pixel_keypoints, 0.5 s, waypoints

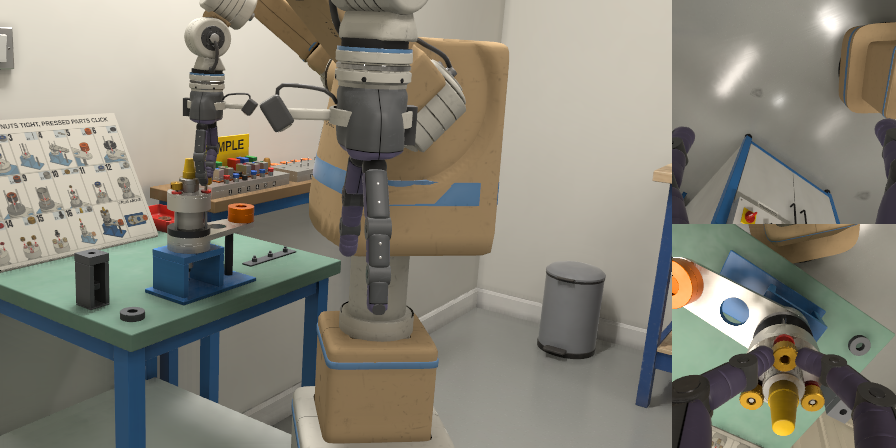R -228 -85 1360, -5 97 24, -10 23 -97, 13, tips 0 -15 145, 0 15 146. L 21 34 645, -5 97 24, -13 -25 96, 126, tips 0 75 146, 0 -74 147. Base. Camera 473, 5 -97 -24

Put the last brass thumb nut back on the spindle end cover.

R371331502373430503368436500t500497500i500503500 L533345501512525500540604500 B500500500
